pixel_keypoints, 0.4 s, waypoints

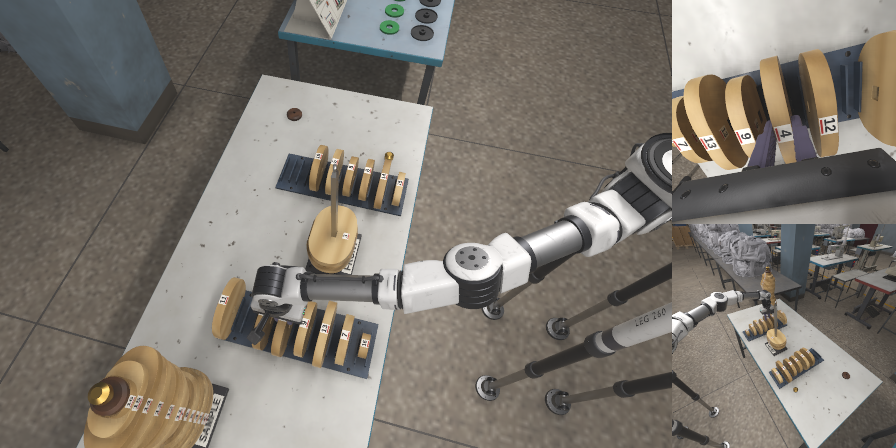R -123 223 958, -1 48 88, -97 -22 11, 21. Base. Camera 1057, 1 -48 -88

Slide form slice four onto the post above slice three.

R453575326451606349442602342
